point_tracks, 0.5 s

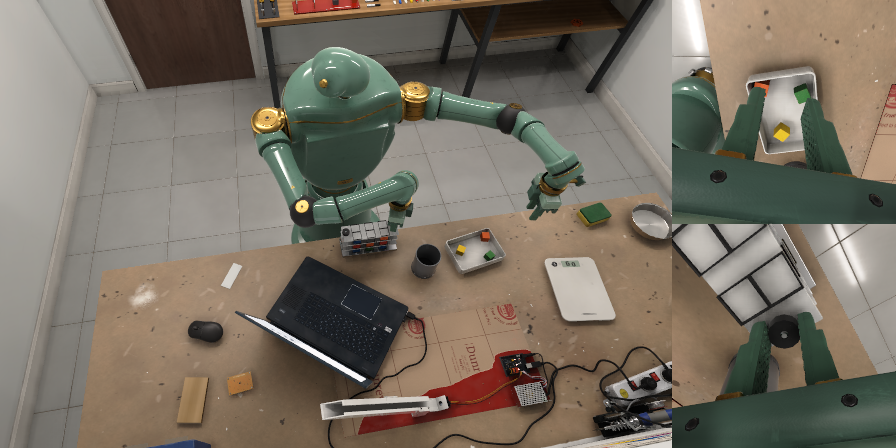R 190 1 1358, -1 53 85, 18 -83 52, 24. L 602 -39 1269, 0 53 85, -5 85 -53, 31. Base. Camera 2036, 0 -53 -85
0: (397.9, 202.3, 1.256)
1: (392.1, 228.9, 1.347)
2: (393.6, 217.7, 1.369)
10: (548.9, 186.8, 1.167)
11: (533.3, 217.4, 1.256)
12: (529.9, 203.6, 1.283)
base: (0.000, 0.000, 0.000)

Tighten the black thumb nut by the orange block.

0: (397.2, 202.0, 1.257)
1: (390.4, 230.3, 1.344)
2: (394.4, 216.0, 1.374)
10: (548.7, 186.7, 1.167)
11: (533.1, 217.3, 1.256)
12: (529.8, 203.5, 1.282)
